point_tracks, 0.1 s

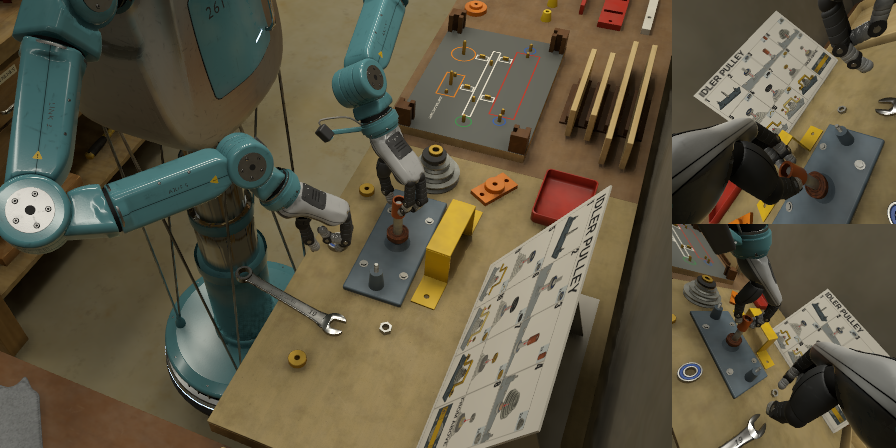R -14 32 1158, 4 67 74, 100 2 -7, 11, tips 15 28 124, 15 65 125, 6 43 74. L 111 -36 1264, 4 67 74, -72 -49 49, 17, tips 16 -27 124, 24 -59 125, 7 -60 126. Base. Camera 1899, -4 -67 -74
0: (322.0, 190.6, 1.069)
1: (316.4, 243.2, 1.159)
2: (336.0, 243.7, 1.157)
3: (0.015, 0.028, 0.124)
4: (0.015, 0.065, 0.125)
5: (0.006, 0.043, 0.074)
10: (400.6, 150.8, 1.175)
11: (391.0, 197.1, 1.273)
12: (407.2, 207.3, 1.255)
13: (0.016, -0.027, 0.124)
14: (0.024, -0.059, 0.125)
15: (0.007, -0.060, 0.126)
base: (0.000, 0.000, 0.000)

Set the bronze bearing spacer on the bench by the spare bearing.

0: (322.0, 190.7, 1.069)
1: (316.2, 243.3, 1.159)
2: (336.1, 243.7, 1.157)
5: (0.006, 0.044, 0.074)
10: (399.4, 135.6, 1.150)
11: (392.9, 186.1, 1.245)
12: (402.7, 192.2, 1.234)
13: (0.017, -0.041, 0.120)
14: (0.022, -0.054, 0.124)
15: (0.006, -0.052, 0.122)
